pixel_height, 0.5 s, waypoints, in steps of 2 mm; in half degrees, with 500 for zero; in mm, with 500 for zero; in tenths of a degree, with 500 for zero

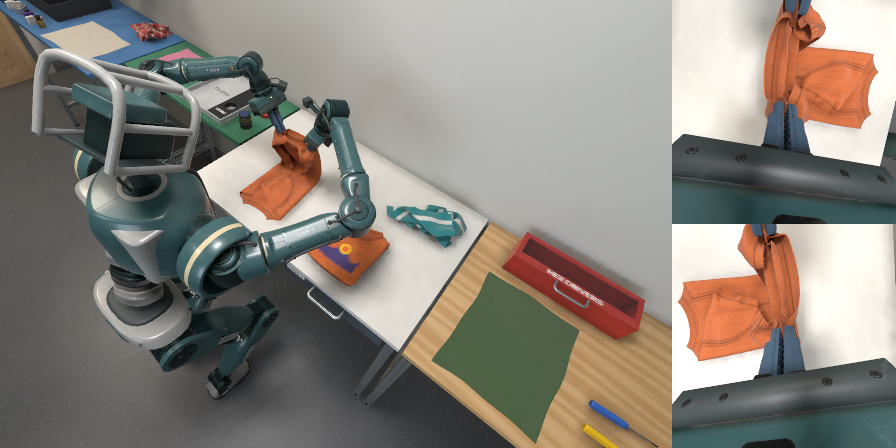R -12 716 851, -29 89 36, 53 -17 83, 3. L -118 715 925, 40 89 -22, -63 9 -77, 4. Base. Camera 1690, 7 80 60, 100 -9 0

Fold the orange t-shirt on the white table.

R302155481503470494499 L270137481506530498496 B500500500
